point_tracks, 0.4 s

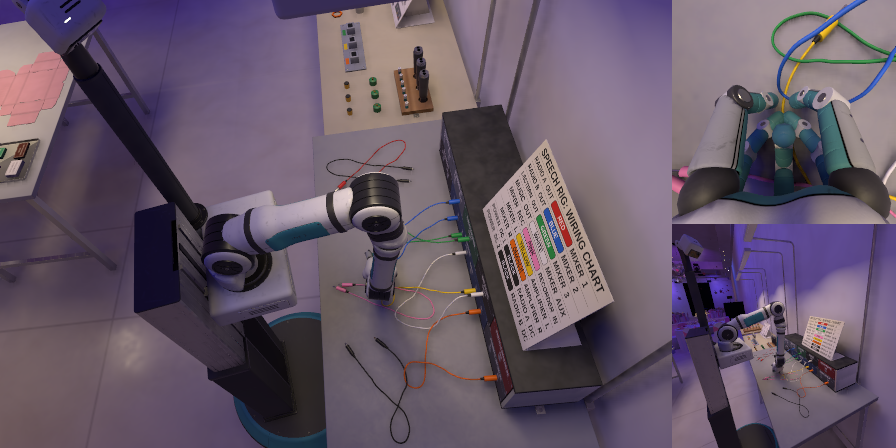R 143 129 1518, 9 -18 98, 65 76 7, 19, tips 0 -25 147, 23 -8 146, 3 6 145, 12 -17 93, -6 -1 145. Base. Camera 2225, -13 -53 -84
0: (378.8, 272.8, 1.400)
1: (375.0, 258.0, 1.516)
2: (382.6, 266.9, 1.519)
3: (0.000, -0.025, 0.147)
4: (0.023, -0.008, 0.146)
5: (0.003, 0.006, 0.145)
6: (0.012, -0.017, 0.093)
7: (-0.006, -0.001, 0.145)
base: (0.000, 0.000, 0.000)

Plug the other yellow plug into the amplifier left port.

0: (376.6, 277.1, 1.396)
1: (373.0, 262.1, 1.512)
2: (380.5, 270.9, 1.515)
5: (-0.004, 0.004, 0.142)
7: (-0.002, 0.005, 0.141)
